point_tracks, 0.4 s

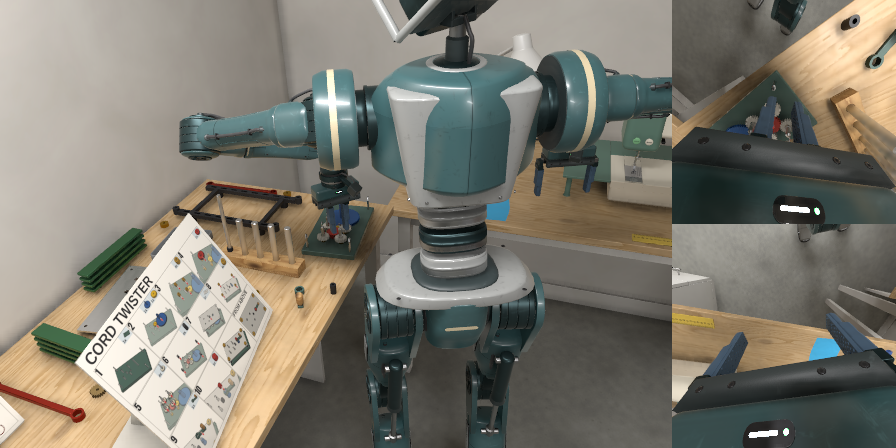R 558 -88 1369, 7 83 55, -100 8 2, 110. L 9 6 1397, 10 87 49, -92 27 -28, 23. Base. Camera 869, -7 -83 -55
0: (568.9, 143.2, 1.303)
1: (587.5, 185.5, 1.368)
2: (534.7, 189.5, 1.370)
10: (333.5, 182.3, 1.338)
11: (330.6, 227.6, 1.391)
12: (346.2, 223.0, 1.403)
base: (0.000, 0.000, 0.000)

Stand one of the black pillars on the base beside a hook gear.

0: (569.0, 143.1, 1.303)
1: (587.6, 185.4, 1.368)
2: (534.8, 189.4, 1.370)
10: (331.7, 185.6, 1.336)
11: (328.7, 233.5, 1.372)
12: (345.7, 230.9, 1.376)
